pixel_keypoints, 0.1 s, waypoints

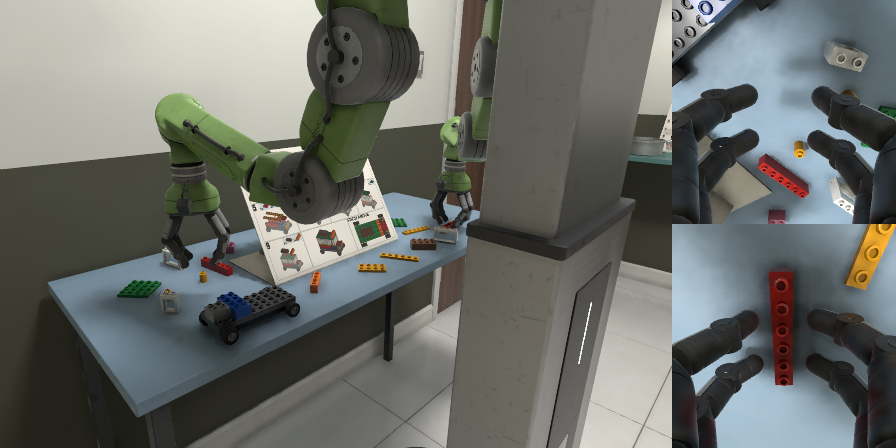R 339 -11 1271, 0 95 31, -75 -20 62, 32, tips 18 -24 147, 18 24 147, -18 24 146, -18 -24 147. L -258 62 819, 2 94 33, -99 6 -9, 36, tips 18 26 147, 18 -26 147, -18 -27 146, -18 27 147. Base. Camera 413, 0 -95 -31

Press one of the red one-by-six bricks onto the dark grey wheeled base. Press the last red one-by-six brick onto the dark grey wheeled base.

R616437502622498500603492504i500500500m500501500r500500500 L354450516350542513377537521t500500500i500499500m500500500r500500500 B500500500
